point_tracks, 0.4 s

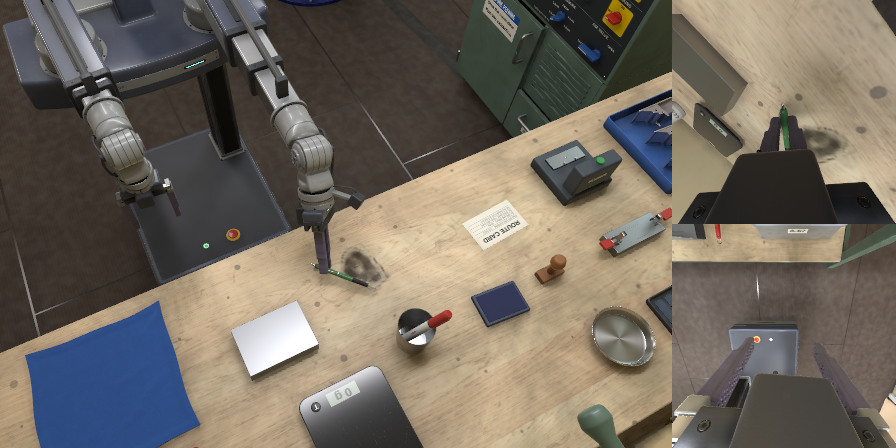R -392 -16 1236, -2 50 86, -93 31 -20, 80. L -22 83 1144, 9 88 46, 26 -47 85, 11. Camera 1072, 2 -50 -86
0: (140.3, 184.9, 1.133)
1: (178.0, 208.8, 1.247)
2: (132.5, 222.8, 1.226)
10: (317.8, 211.1, 1.089)
11: (326.1, 260.2, 1.157)
12: (322.0, 268.2, 1.131)

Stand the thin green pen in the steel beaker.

10: (331.6, 205.1, 1.075)
11: (328.5, 263.9, 1.112)
12: (326.8, 266.9, 1.093)
